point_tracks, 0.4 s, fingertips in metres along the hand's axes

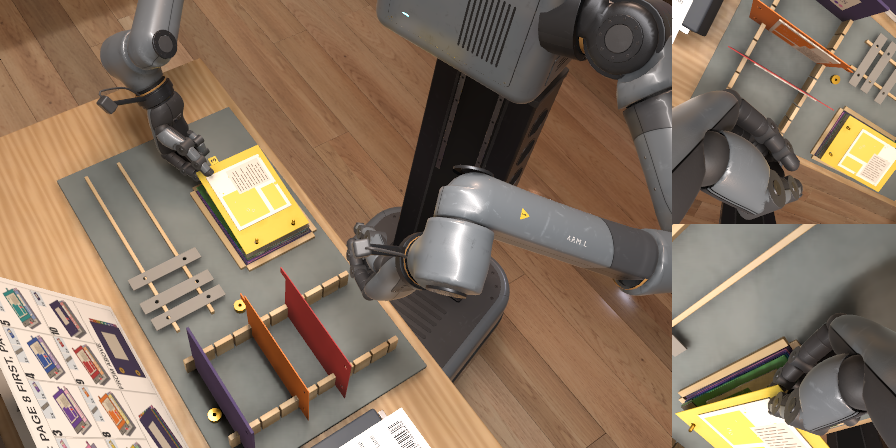R -220 -89 1276, 75 66 -7, -26 39 89, 0, tips 17 42 123, 24 54 125, 6 53 124, -14 43 56. L 32 20 995, -32 -55 77, 11 -83 -54, 5, tips 17 -36 124, 24 -58 124, 6 -58 124, -14 -58 121. Camera 1091, 6 -56 -83
0: (151.6, 123.3, 1.285)
1: (204.6, 167.2, 1.267)
2: (203.3, 172.5, 1.285)
3 thumb: (0.017, 0.042, 0.123)
4 index: (0.024, 0.054, 0.125)
5 middle: (0.006, 0.053, 0.124)
6 ring: (-0.014, 0.043, 0.056)
10: (394.9, 295.5, 0.902)
11: (360.8, 230.5, 0.988)
12: (358.3, 246.5, 1.002)
13 thumb: (0.017, -0.036, 0.124)
14 index: (0.024, -0.058, 0.124)
15 middle: (0.006, -0.058, 0.124)
16 ring: (-0.014, -0.058, 0.121)

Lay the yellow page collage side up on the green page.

0: (151.5, 123.7, 1.283)
1: (204.9, 168.2, 1.269)
2: (203.5, 173.2, 1.287)
3 thumb: (0.023, 0.073, 0.107)
4 index: (0.022, 0.034, 0.116)
5 middle: (0.006, 0.040, 0.115)
6 ring: (-0.013, 0.043, 0.056)
10: (395.0, 295.7, 0.902)
11: (360.9, 230.7, 0.988)
12: (358.3, 246.7, 1.002)
13 thumb: (0.017, -0.036, 0.123)
14 index: (0.024, -0.057, 0.124)
15 middle: (0.006, -0.058, 0.125)
